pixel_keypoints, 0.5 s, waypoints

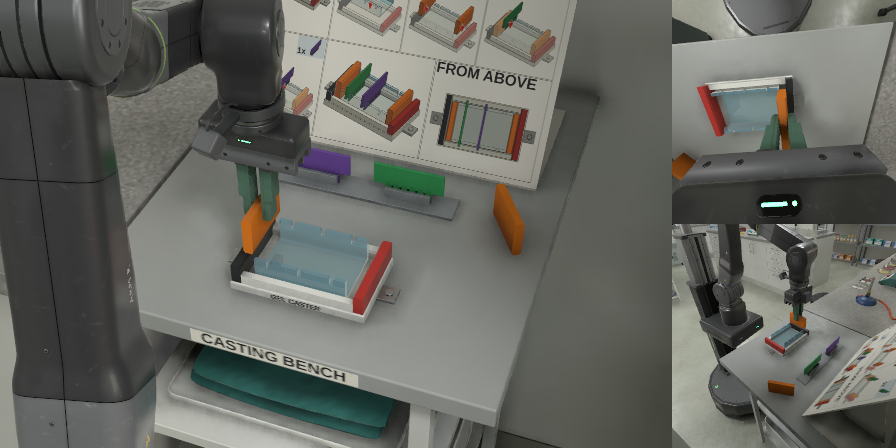R -85 -21 1137, 1 76 65, -94 -22 28, 11. Camera 815, -1 -76 -65

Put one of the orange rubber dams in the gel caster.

R416353505434486505412478504
